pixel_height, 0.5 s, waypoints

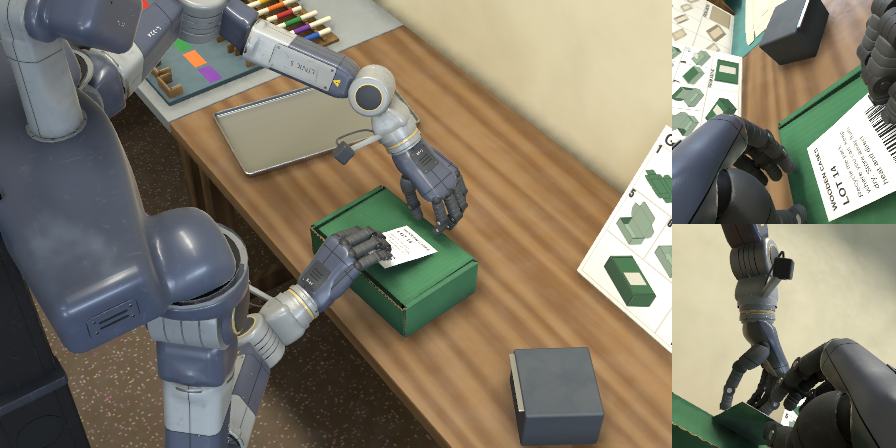R 18 1143 1093, 73 36 58, 28 -93 22, 18, tips 15 30 125, 21 63 126, 5 63 126, -13 63 121, -27 66 109. L 114 1159 1172, 9 99 6, -72 2 70, 30, tips 14 -24 124, 21 -69 125, 4 -69 125, -12 -70 121, -27 -72 109. Base. Camera 1259, -2 70 71, 100 3 0

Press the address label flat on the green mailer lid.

R373247116500500500501t499500500i500500500m500499500r500500500l500500500 L426220103500501500499t500500500i500499501m500500500r500500500l500500500 B500500500
